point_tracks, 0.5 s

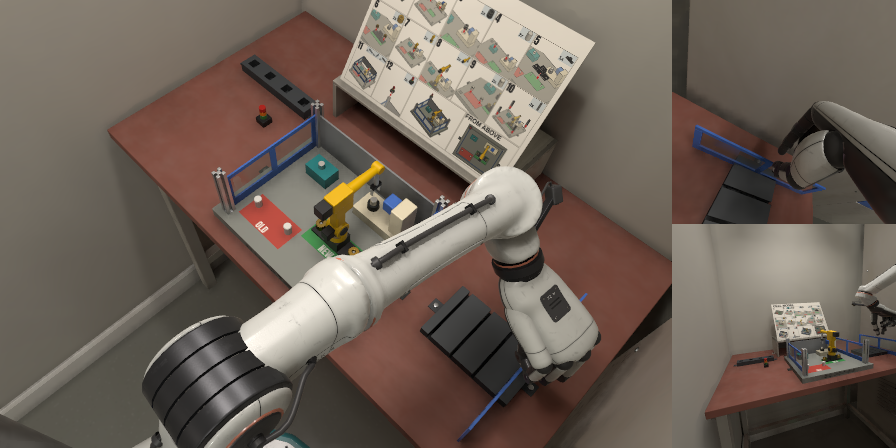R 313 197 846, 3 57 82, 62 63 -46, 3, tips 21 48 176, 23 84 178, 9 62 105, -14 58 93, -30 56 85. Base. Camera 956, 0 -53 -85
0: (561.5, 316.9, 0.748)
1: (531.5, 344.8, 0.852)
2: (543.5, 356.0, 0.841)
3: (0.021, 0.048, 0.176)
4: (0.023, 0.084, 0.178)
5: (0.009, 0.062, 0.105)
6: (-0.014, 0.058, 0.093)
7: (-0.030, 0.056, 0.085)
base: (0.000, 0.000, 0.000)

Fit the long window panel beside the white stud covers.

0: (558.0, 319.6, 0.762)
1: (529.1, 346.8, 0.866)
2: (540.9, 357.8, 0.855)
5: (0.009, 0.062, 0.106)
